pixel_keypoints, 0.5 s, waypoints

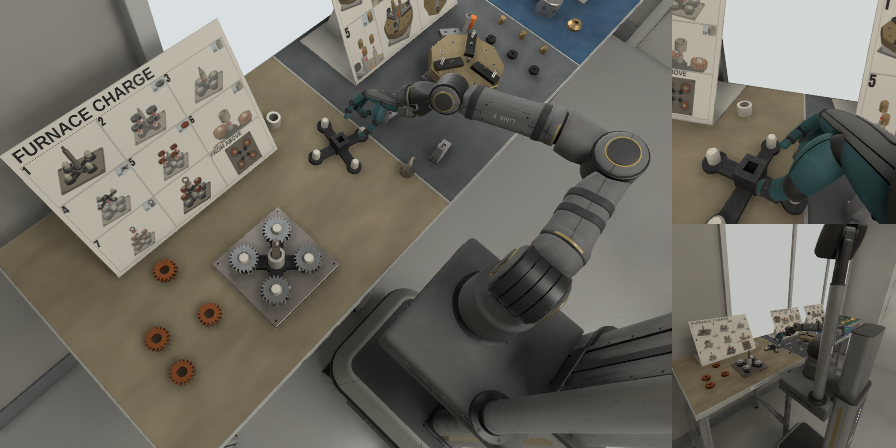R 42 -218 1030, -59 61 53, -55 -79 29, 29, tips 12 11 105, 12 67 105, 5 37 62. Base. Camera 912, 10 -40 -91

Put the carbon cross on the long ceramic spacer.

R539314525509384525499363522t500502500i500498500m500500501 B500500500
